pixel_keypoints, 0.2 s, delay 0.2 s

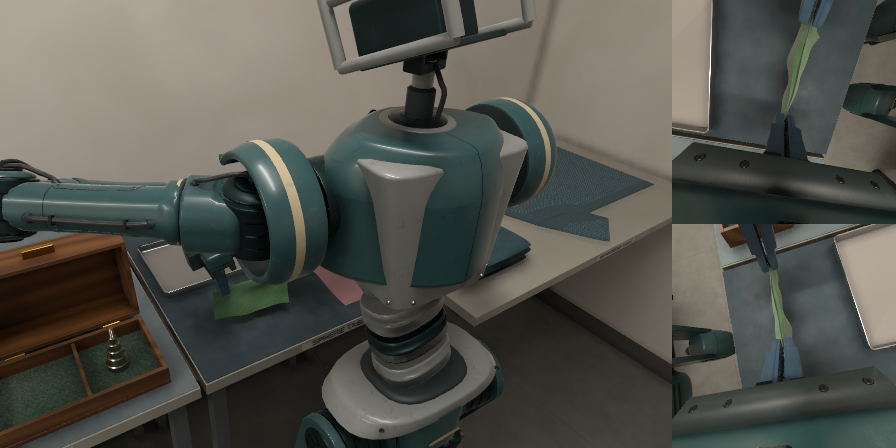R -113 94 1053, -48 86 18, -54 -45 71, 4. L -221 124 992, 10 80 59, 55 46 -70, 3. Base. Camera 718, 5 -86 -51

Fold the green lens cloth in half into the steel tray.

R473481491448561489442550493 L370510490388586492384579488 B500500500
